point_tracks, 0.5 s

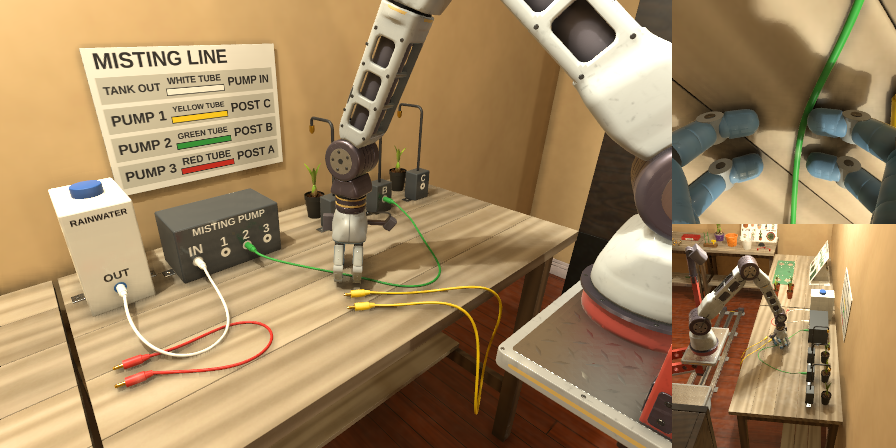R 25 105 826, -2 91 42, -6 42 -91, 32, tips 19 -24 131, 18 24 130, -18 24 131, -18 -24 131. Base. Camera 443, -2 -91 -42
0: (349.0, 221.1, 0.776)
1: (347.5, 266.6, 0.850)
2: (346.7, 279.9, 0.803)
3: (0.019, -0.024, 0.131)
4: (0.018, 0.024, 0.130)
5: (-0.018, 0.024, 0.131)
6: (-0.018, -0.024, 0.131)
base: (0.000, 0.000, 0.000)

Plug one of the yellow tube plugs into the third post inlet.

0: (364.3, 218.6, 0.784)
1: (361.0, 264.1, 0.858)
2: (362.8, 277.1, 0.811)
3: (0.019, -0.025, 0.131)
